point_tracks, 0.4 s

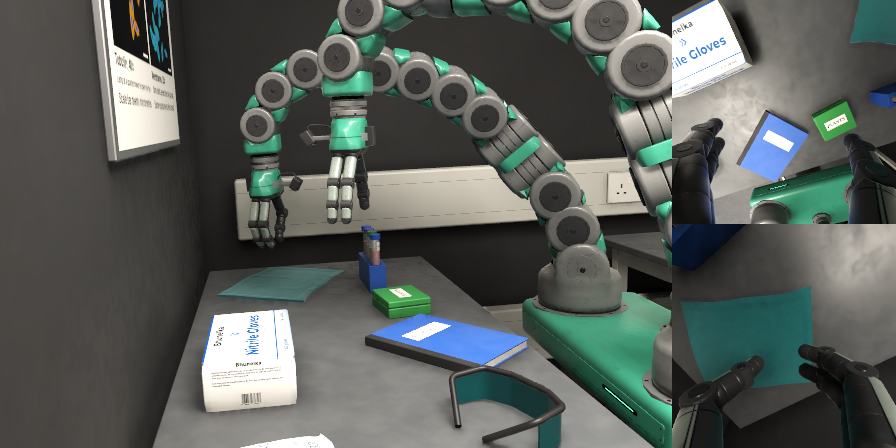R -136 30 1331, 8 98 20, -39 22 -90, 37, tips 0 -30 145, 12 23 146, -12 23 146. L 28 -27 1040, 4 99 16, 30 -17 94, 126, tips 0 75 145, 12 -74 147, -12 -74 147. Camera 365, -5 -99 -16
0: (265.6, 181.1, 1.307)
1: (277.4, 233.9, 1.356)
2: (264.7, 240.2, 1.306)
3: (0.000, -0.030, 0.145)
4: (0.012, 0.023, 0.146)
5: (-0.012, 0.023, 0.146)
10: (348.6, 133.7, 1.020)
11: (363.1, 200.6, 1.108)
12: (338.4, 213.4, 0.971)
13: (0.000, 0.075, 0.145)
14: (0.012, -0.074, 0.147)
15: (-0.012, -0.074, 0.147)

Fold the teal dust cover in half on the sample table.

0: (252.4, 212.0, 1.297)
1: (263.6, 264.4, 1.345)
2: (250.7, 271.4, 1.297)
3: (0.000, -0.026, 0.145)
4: (0.012, 0.025, 0.146)
5: (-0.012, 0.025, 0.146)
10: (348.5, 133.6, 1.020)
11: (363.1, 200.5, 1.108)
12: (338.4, 213.4, 0.971)
